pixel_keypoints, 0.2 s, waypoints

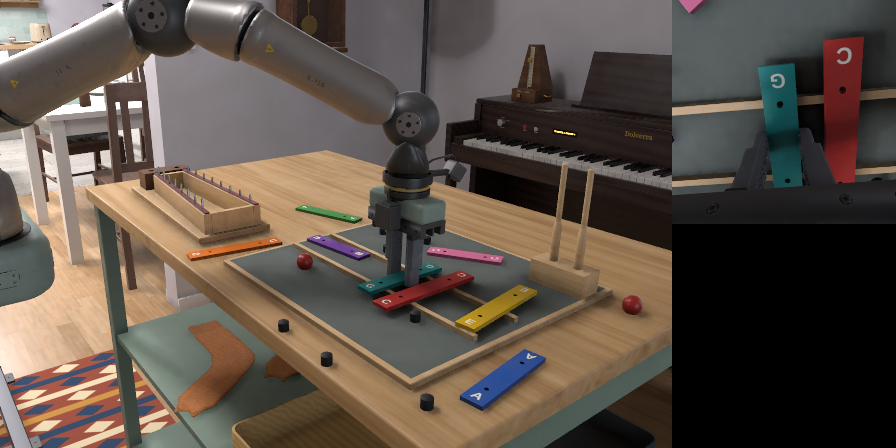R 97 72 896, -1 95 32, 60 27 -76, 27. Base. Camera 1186, 0 -95 -32

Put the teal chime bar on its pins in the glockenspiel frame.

R564434499556550488565557510 B500501500
